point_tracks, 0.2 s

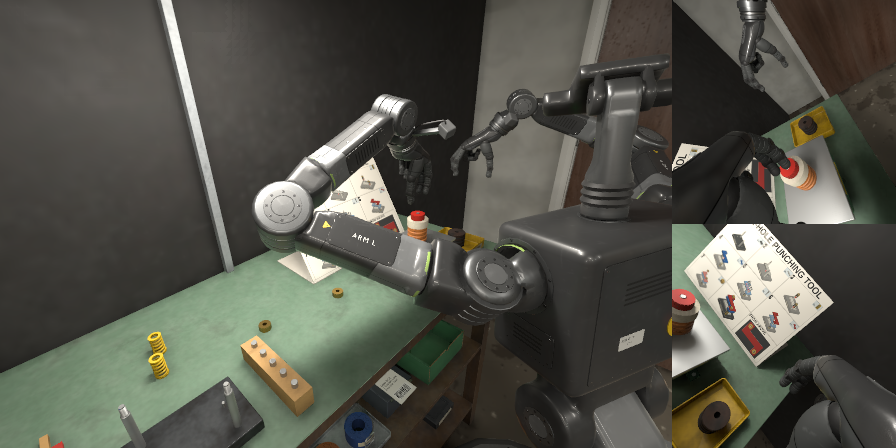R 418 -159 1020, 7 90 42, -89 -14 44, 78, tips 15 0 125, 24 93 125, 6 94 126, -10 40 66, -22 39 60. L 196 -74 803, 6 90 42, -56 38 -74, 59, tips 15 -10 124, 23 -84 126, 6 -84 125, -10 -41 65, -22 -40 58. Base. Camera 553, -7 -90 -42
0: (475.5, 131.3, 0.970)
1: (488.5, 172.3, 0.999)
2: (454.4, 170.0, 1.042)
3: (0.015, 0.000, 0.125)
4: (0.024, 0.093, 0.125)
5: (0.006, 0.094, 0.126)
6: (-0.010, 0.040, 0.066)
7: (-0.022, 0.039, 0.060)
10: (418.2, 142.3, 0.752)
11: (409.6, 197.6, 0.774)
12: (422.0, 187.3, 0.832)
13: (0.015, -0.010, 0.124)
14: (0.023, -0.084, 0.126)
15: (0.006, -0.084, 0.125)
16: (-0.010, -0.041, 0.065)
17: (-0.022, -0.040, 0.058)
base: (0.000, 0.000, 0.000)

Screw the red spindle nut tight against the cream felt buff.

0: (475.6, 131.2, 0.970)
1: (488.7, 172.3, 0.999)
2: (454.4, 170.0, 1.042)
7: (-0.021, 0.039, 0.060)
10: (417.2, 147.3, 0.719)
11: (413.6, 205.5, 0.735)
12: (417.1, 193.4, 0.802)
13: (0.016, -0.010, 0.124)
14: (0.023, -0.083, 0.126)
16: (-0.010, -0.040, 0.066)
